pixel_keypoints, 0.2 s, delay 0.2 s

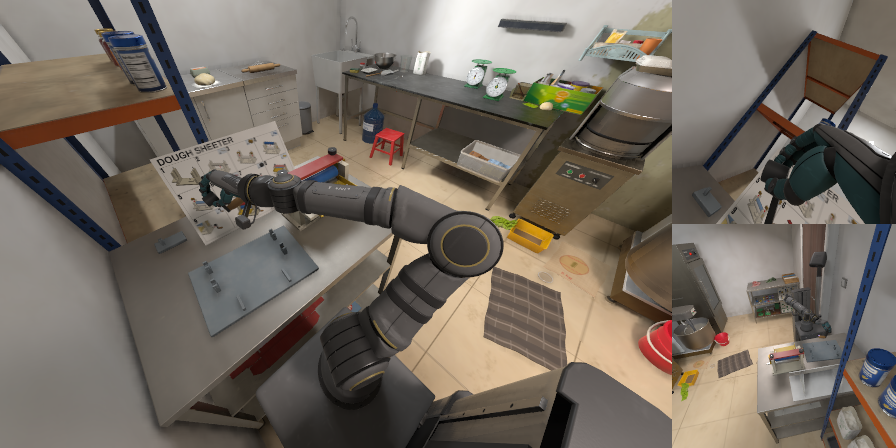R -294 -62 527, -69 38 62, -61 -76 -21, 18, tips 12 23 104, 17 53 105, 4 54 105. Base. Head -43 47. Camera 611, 0 -69 -73

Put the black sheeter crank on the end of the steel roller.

R424406532393451485387438494t503525490i500485495m500492497 B500500500 E500500
